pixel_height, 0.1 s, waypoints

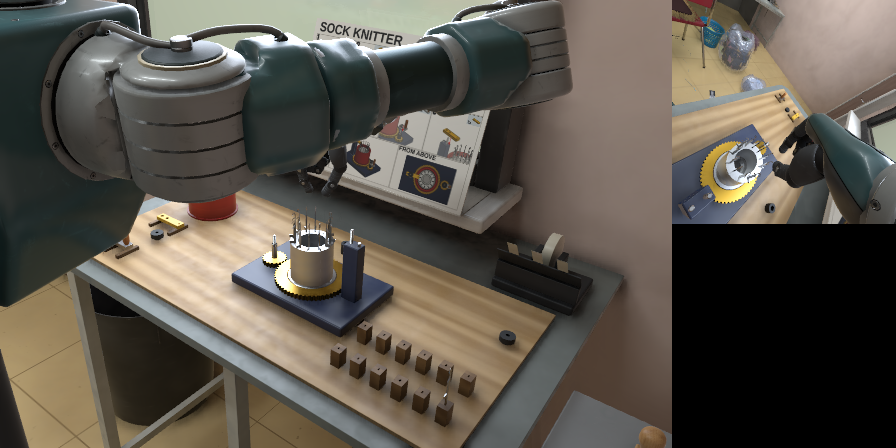R -15 434 921, -7 99 7, -97 -9 22, 6, tips 15 32 124, 15 62 125, 6 45 72, -10 41 65, -22 39 58. Base. Camera 636, 2 48 88, 100 -4 0

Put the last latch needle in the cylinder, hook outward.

R329194206499466500499t500499500i500500501m500499501r500500500l501500502 B500500500
